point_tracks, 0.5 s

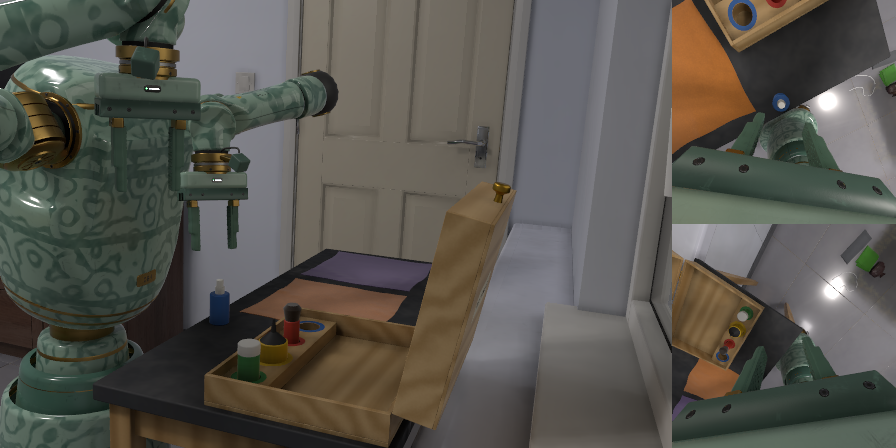R -222 -51 748, -6 98 20, -88 4 -46, 50. L -209 32 1091, 2 100 3, -87 3 -49, 53. Base. Camera 394, 5 -98 -19
0: (147.1, 75.4, 0.725)
1: (176.9, 179.3, 0.765)
2: (116.0, 179.8, 0.732)
10: (211.3, 171.9, 1.087)
11: (192.4, 242.9, 1.073)
12: (233.5, 240.8, 1.109)
base: (0.000, 0.000, 0.000)

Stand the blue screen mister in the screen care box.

0: (147.0, 75.5, 0.724)
1: (176.9, 179.4, 0.764)
2: (115.9, 180.1, 0.732)
10: (217.4, 216.5, 1.090)
11: (198.6, 287.8, 1.076)
12: (239.4, 284.3, 1.112)
